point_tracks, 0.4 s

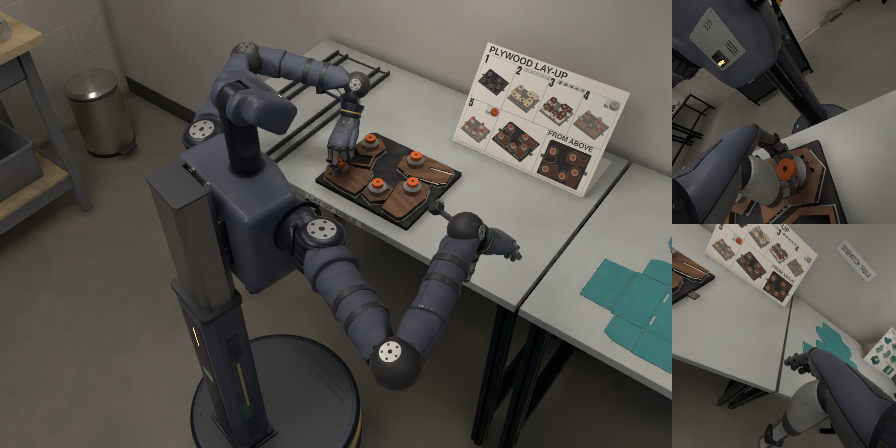R 336 90 1557, 4 69 72, 78 -47 41, 96, tips 15 -12 123, 21 106 124, 4 106 125, -13 107 122, -28 104 102. L 9 -174 1955, 5 70 71, 42 -66 62, 24, tips 15 -26 124, 23 -65 125, 6 -65 125, -11 -43 56, -22 -42 51. Base. Camera 1351, -4 -69 -72
0: (491.2, 226.1, 1.470)
1: (466.7, 276.1, 1.533)
2: (502.5, 250.5, 1.580)
3: (0.015, -0.012, 0.123)
4: (0.021, 0.106, 0.124)
5: (0.004, 0.106, 0.125)
6: (-0.013, 0.107, 0.122)
7: (-0.028, 0.104, 0.102)
10: (336.1, 127.2, 1.870)
11: (341.4, 156.5, 1.969)
12: (334.9, 166.0, 1.941)
13: (0.015, -0.026, 0.124)
14: (0.023, -0.065, 0.125)
15: (0.006, -0.065, 0.125)
16: (-0.011, -0.043, 0.056)
17: (-0.022, -0.042, 0.051)
base: (0.000, 0.000, 0.000)

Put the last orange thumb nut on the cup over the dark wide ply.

0: (491.2, 226.1, 1.470)
1: (466.6, 276.1, 1.533)
2: (502.4, 250.4, 1.580)
10: (336.3, 127.3, 1.869)
11: (343.3, 160.1, 1.958)
12: (333.1, 162.1, 1.954)
13: (0.016, -0.041, 0.120)
14: (0.022, -0.056, 0.123)
15: (0.006, -0.059, 0.123)
17: (-0.021, -0.042, 0.051)
